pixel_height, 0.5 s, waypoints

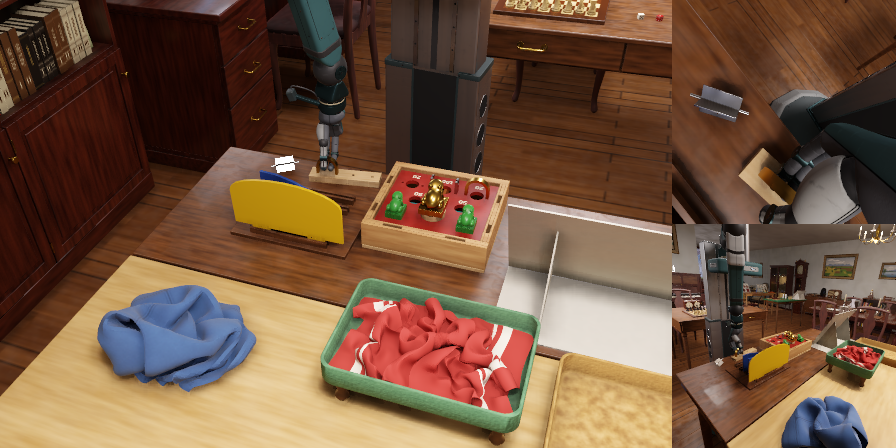R -67 927 1402, -13 80 -59, 17 60 78, 15, tips 15 31 124, 21 61 125, 4 60 125. Base. Camera 972, -3 62 78, 100 5 0

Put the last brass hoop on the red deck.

R325164044500500500487t500507500i501495500m499495500 B500500500
